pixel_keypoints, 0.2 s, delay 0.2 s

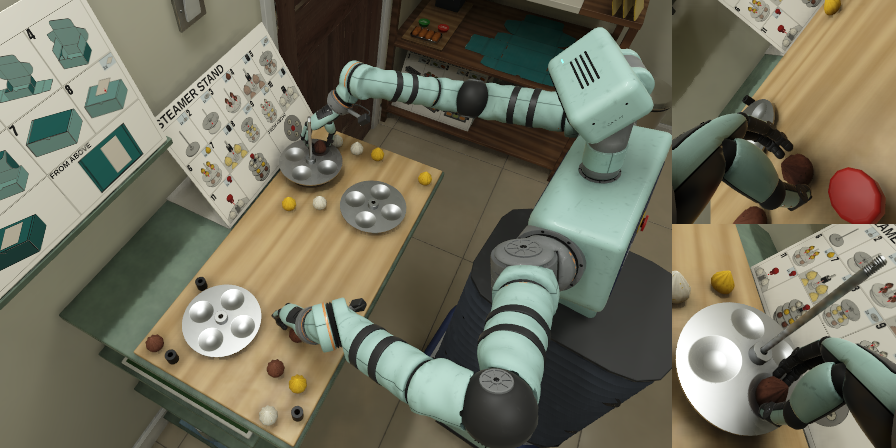R -42 -203 1244, -1 59 81, -99 13 -11, 28, tips 13 18 105, 20 59 105, 5 58 106. L -77 212 967, -2 59 81, 81 48 -34, 40, tips 12 -13 104, 20 -65 105, 6 -66 105. Base. Camera 1795, 1 -59 -81

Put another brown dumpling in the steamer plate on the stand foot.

R482324499494377499472382499t500495500i500505500m500506500 L457617503467665507454651498t501489499i499507499m500507499 B500500500
